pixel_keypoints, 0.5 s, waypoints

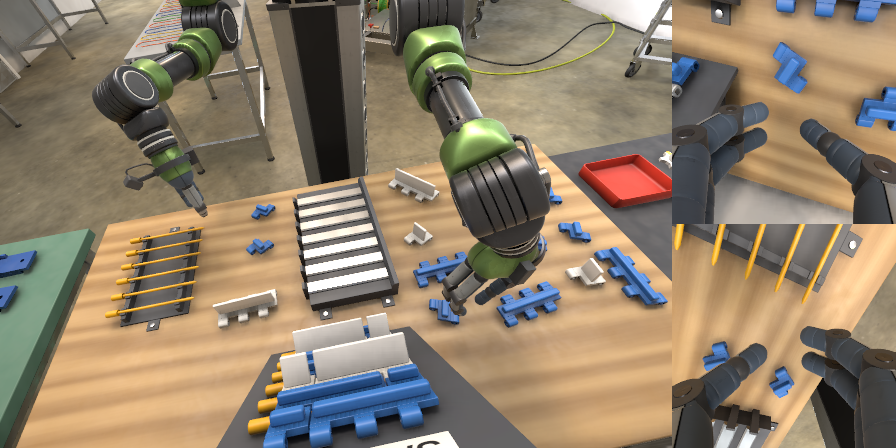R -299 -42 665, 4 58 81, -63 -62 48, 27, tips 0 -22 145, 12 21 146, -12 21 146. L 215 121 490, -9 71 70, 96 -12 24, 25, tips 0 22 146, 12 -21 147, -12 -21 147. Base. Camera 576, -10 -63 -77

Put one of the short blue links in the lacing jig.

R336409500365479503359462498t500500500i500499499m500499499 L629549611623607593593599630t500500500i500500500m500500500
